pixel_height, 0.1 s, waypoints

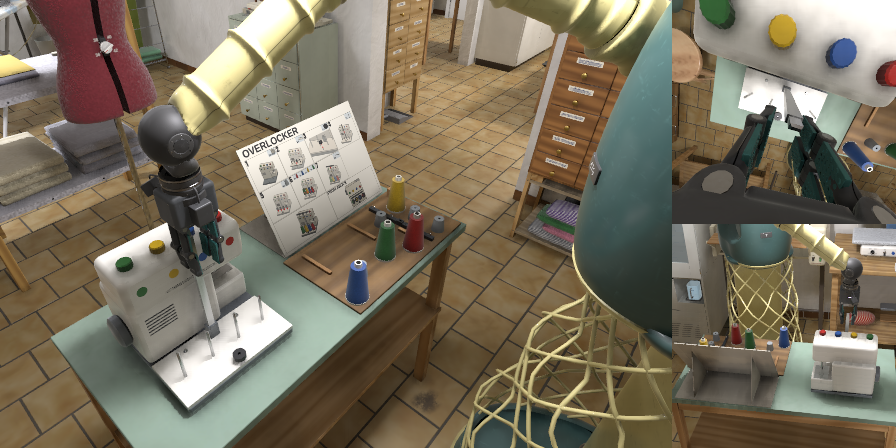R -239 525 595, 1 100 0, 67 -1 74, 32. Camera 794, 0 61 79, 100 0 0

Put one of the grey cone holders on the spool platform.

R204257270500500500500
